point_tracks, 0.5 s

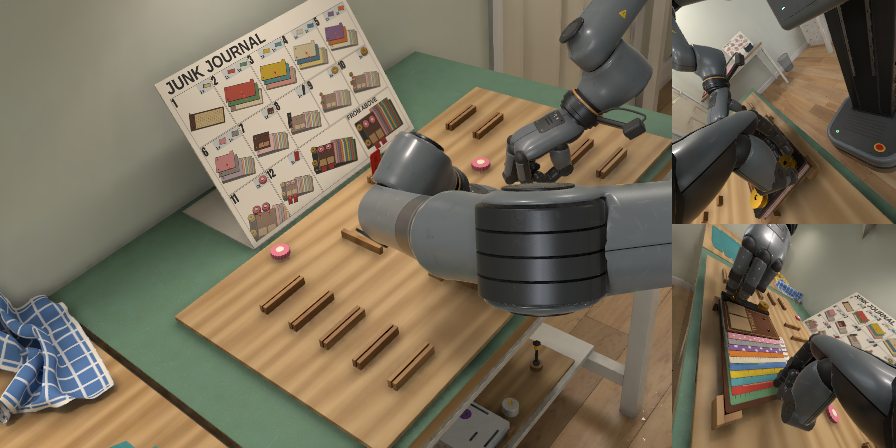R 298 -46 1199, -2 80 60, -99 5 -10, 0, tips 23 42 81, 24 49 124, 6 43 75, -13 40 67. L 212 47 1052, 14 78 61, -82 43 -37, 19, tips 18 -28 124, 25 -63 124, 6 -65 125, -13 -41 57. Base. Camera 1581, -14 -78 -61
0: (541.8, 125.1, 1.126)
1: (534.3, 192.6, 1.200)
2: (521.7, 193.2, 1.198)
3: (0.023, 0.042, 0.081)
4: (0.024, 0.049, 0.124)
5: (0.006, 0.043, 0.075)
6: (-0.013, 0.040, 0.067)
10: (489.9, 186.2, 0.980)
11: (480.7, 264.6, 1.045)
12: (502.4, 251.5, 1.060)
13: (0.018, -0.028, 0.124)
14: (0.025, -0.063, 0.124)
15: (0.006, -0.065, 0.125)
16: (-0.013, -0.041, 0.057)
base: (0.000, 0.000, 0.000)

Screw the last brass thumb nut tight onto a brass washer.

0: (541.4, 125.7, 1.127)
1: (534.0, 193.1, 1.201)
2: (521.4, 193.7, 1.199)
3: (0.024, 0.044, 0.080)
6: (-0.013, 0.040, 0.068)
10: (488.9, 186.4, 0.980)
11: (481.5, 258.9, 1.054)
12: (499.7, 257.4, 1.051)
13: (0.019, -0.047, 0.118)
14: (0.024, -0.055, 0.122)
15: (0.006, -0.055, 0.121)
16: (-0.013, -0.043, 0.057)
